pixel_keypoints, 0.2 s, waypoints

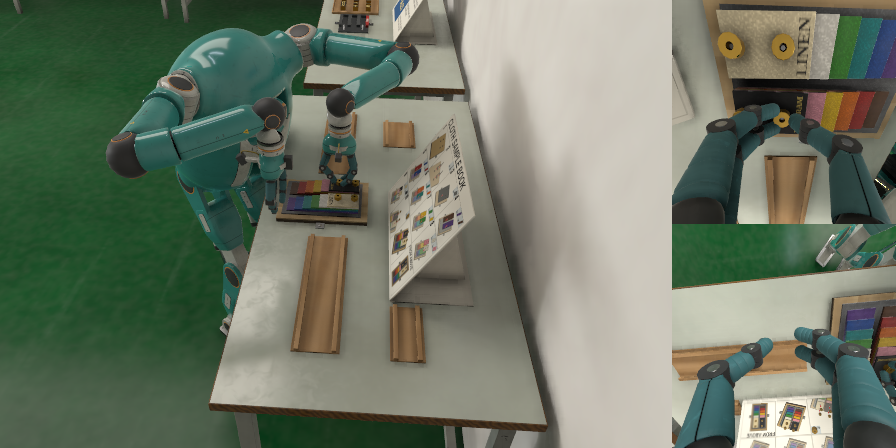R -144 -51 1335, 0 77 64, 11 -64 76, 23, tips 0 -21 145, 12 19 146, -12 20 147. L 8 -125 1561, -1 77 64, -100 -7 7, 9, tips 0 14 145, 12 -13 146, -12 -11 146. Base. Camera 1813, 1 -77 -64

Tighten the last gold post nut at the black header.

R436403500438476498441457502t500500500i500501500m500500500 L503376500499431502505433499t500492497i500507498m500507498 B500500500
